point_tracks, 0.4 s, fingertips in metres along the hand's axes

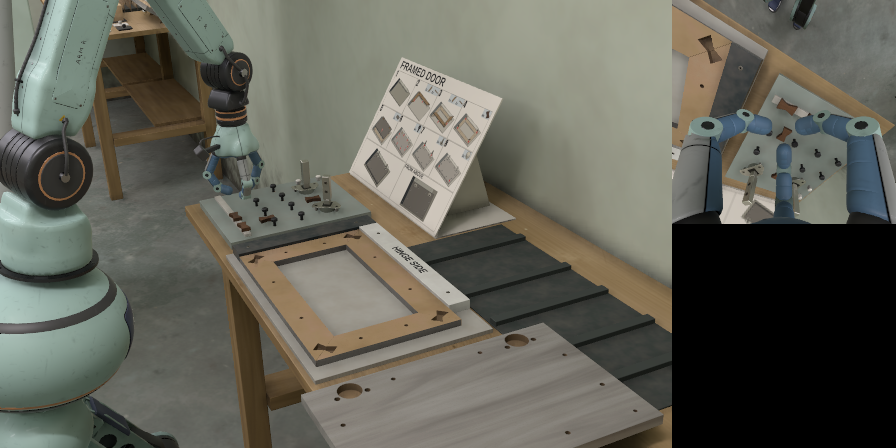R -191 -59 1643, 5 91 41, -39 -36 85, 30, tips 0 -23 133, 19 11 132, -20 12 132. Base. Camera 699, -5 -91 -41
0: (232.9, 136.0, 1.593)
1: (242.9, 197.4, 1.622)
2: (235.7, 189.2, 1.664)
3 thumb: (0.000, -0.023, 0.133)
4 index: (0.019, 0.011, 0.132)
5 middle: (-0.020, 0.012, 0.132)
base: (0.000, 0.000, 0.000)

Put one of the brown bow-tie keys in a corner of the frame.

0: (233.2, 138.2, 1.595)
1: (241.6, 200.4, 1.620)
2: (237.5, 190.4, 1.669)
3 thumb: (0.000, -0.026, 0.133)
4 index: (0.022, 0.013, 0.132)
5 middle: (-0.023, 0.014, 0.132)
